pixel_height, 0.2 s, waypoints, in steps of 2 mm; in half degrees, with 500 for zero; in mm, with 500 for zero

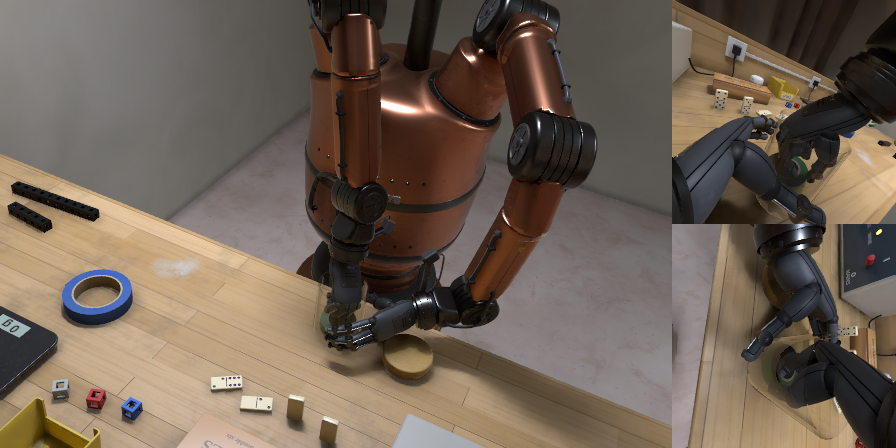R 80 768 783, -29 91 30, 24 37 -90, 1, tips 12 30 104, 13 50 105, 6 38 53, -9 36 47. L 97 748 760, -83 31 47, 50 -1 87, 81, tips 12 23 96, 18 -101 97, 3 -102 98, -11 -102 95. Camera 1562, 7 60 80, 99 -11 0

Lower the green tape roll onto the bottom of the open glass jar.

R332312390502500500499t503509497i502490497m500500500r500500500 L338308405t500500499i500500500m500500500r500500500
